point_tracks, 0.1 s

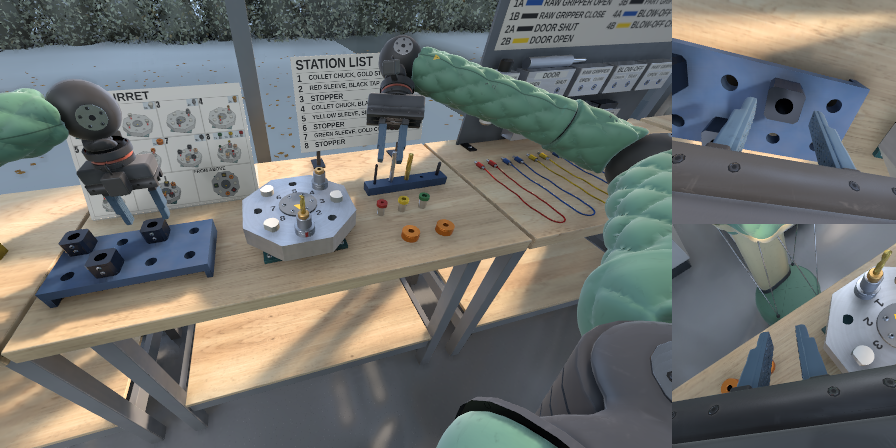R 109 -136 551, -12 99 -12, -99 -11 11, 26. L -388 -19 565, 0 76 66, 96 -17 20, 58. Base. Camera 459, 0 -76 -66
0: (394.9, 99.1, 0.565)
1: (400.8, 156.0, 0.549)
2: (377.7, 154.2, 0.554)
10: (114.9, 161.1, 0.486)
11: (166.3, 210.8, 0.573)
12: (124.5, 217.1, 0.557)
base: (0.000, 0.000, 0.000)

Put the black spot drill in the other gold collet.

0: (396.2, 97.4, 0.567)
1: (405.2, 154.6, 0.556)
2: (382.3, 153.6, 0.558)
10: (114.9, 161.1, 0.486)
11: (166.3, 210.8, 0.572)
12: (124.5, 217.1, 0.557)
